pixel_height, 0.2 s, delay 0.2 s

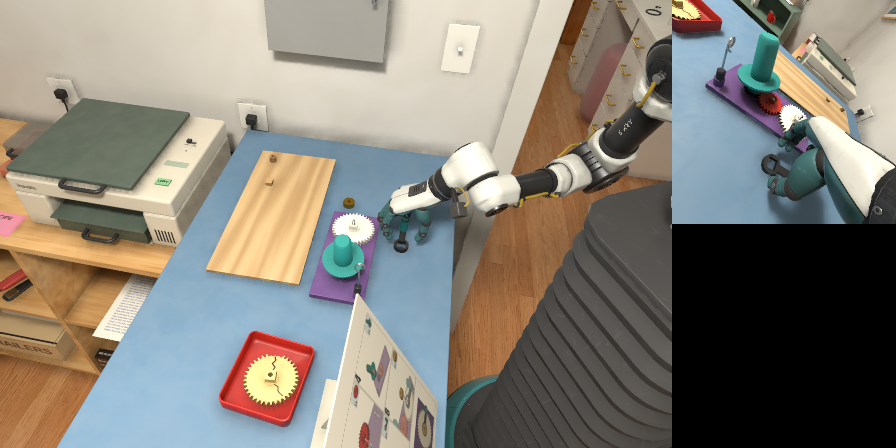R 159 739 701, 0 100 0, -98 0 21, 46, tips 15 15 125, 23 76 126, 6 77 125, -10 40 66, -21 39 59. Base. Camera 783, 1 71 70, 100 -2 0

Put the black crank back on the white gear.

R402240021500500500495t500504500i500500500m500500500r500500501l500500501 B500500500
